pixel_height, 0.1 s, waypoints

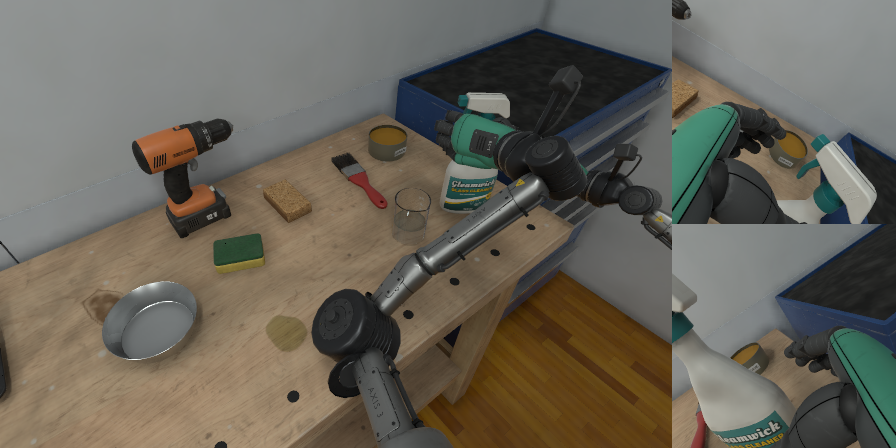R 345 498 666, -91 34 22, 19 -14 97, 96, tips 15 -12 123, 21 106 124, 4 106 125, -13 107 122, -28 104 102. L 239 363 614, 36 39 85, 92 1 -39, 88, tips 15 5 125, 21 -99 125, 4 -99 125, -12 -99 122, -28 -98 106. Camera 615, -1 70 72, 100 2 0

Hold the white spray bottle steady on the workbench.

R488172100499499499499t500508502i500496501m500498500r500497500l500498501 L479124252499501500501t500501500i500499500m500499500r500500500l500498499
